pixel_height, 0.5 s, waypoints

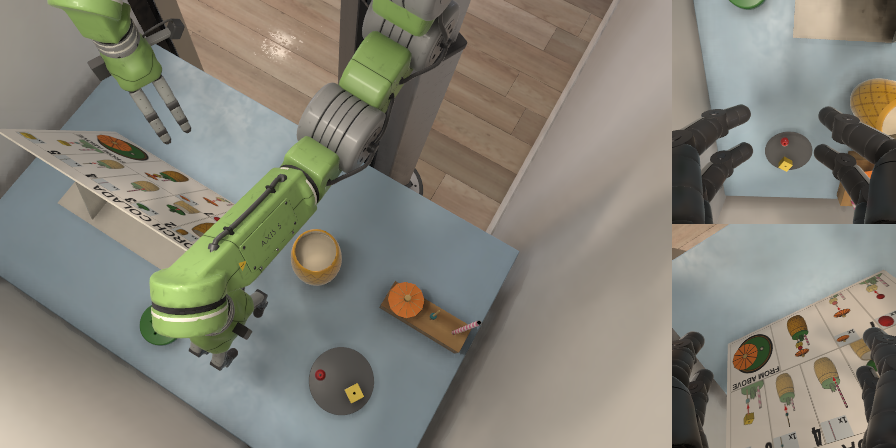R -289 770 452, 0 100 0, 55 0 -83, 126, tips 18 -74 147, 18 74 147, -18 74 147, -18 -74 147. L -142 822 85, 3 100 -1, 51 0 86, 55, tips 18 36 147, 18 -36 146, -18 -36 146, -18 36 146. Base. Camera 1040, 2 96 29, 100 -2 0

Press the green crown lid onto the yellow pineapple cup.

R153096271500500500500 L179333167500568500501t500500500i500499500m500499500r500501500 B500500500
